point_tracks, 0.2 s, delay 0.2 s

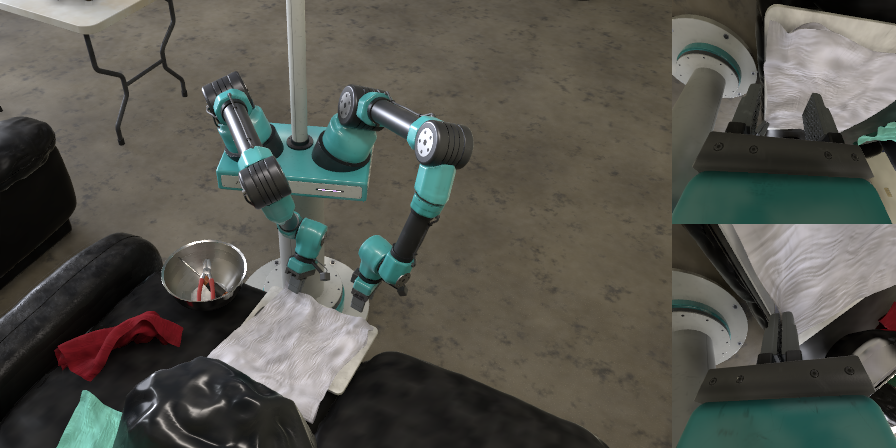R -130 202 1995, -31 90 30, -52 11 -85, 2. L 77 221 1831, -19 74 64, -49 50 -72, 54. Camera 2057, 1 -73 -69
0: (305.1, 253.1, 1.958)
1: (296.1, 285.9, 2.004)
2: (292.1, 287.3, 1.985)
10: (370.8, 270.2, 1.754)
11: (355.5, 306.2, 1.805)
12: (367.2, 291.5, 1.858)

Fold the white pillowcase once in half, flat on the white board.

0: (305.2, 253.1, 1.958)
1: (296.4, 285.8, 2.006)
2: (291.8, 287.3, 1.984)
10: (377.1, 274.4, 1.801)
11: (354.9, 306.5, 1.843)
12: (364.6, 298.9, 1.888)
